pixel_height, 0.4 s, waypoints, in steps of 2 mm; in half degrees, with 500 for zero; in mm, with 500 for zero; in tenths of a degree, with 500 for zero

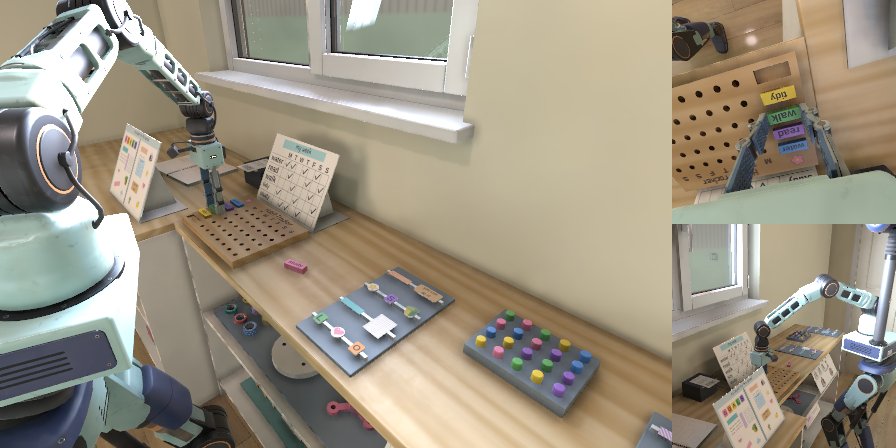R -362 472 1011, -1 100 0, -65 -1 76, 53. Base. Camera 1281, -1 48 88, 100 2 0

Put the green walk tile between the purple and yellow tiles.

R214204401500500500491 B500500500
